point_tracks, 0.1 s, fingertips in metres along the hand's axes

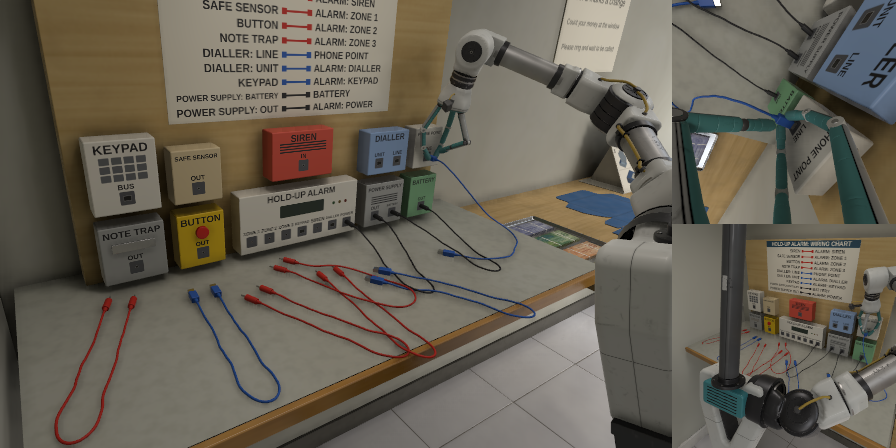R 265 -186 1250, -21 78 60, -52 -60 60, 15, tips 0 -19 167, 12 1 200, -11 0 200. Base. Camera 495, 5 -92 -39
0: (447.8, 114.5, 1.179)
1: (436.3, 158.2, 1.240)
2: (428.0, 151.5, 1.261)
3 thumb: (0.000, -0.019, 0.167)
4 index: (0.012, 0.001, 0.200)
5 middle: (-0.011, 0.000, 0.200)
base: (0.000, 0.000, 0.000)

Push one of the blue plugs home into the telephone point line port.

0: (449.0, 114.9, 1.176)
1: (435.6, 157.2, 1.241)
2: (430.8, 153.3, 1.253)
4 index: (-0.001, 0.002, 0.197)
5 middle: (0.003, 0.003, 0.197)
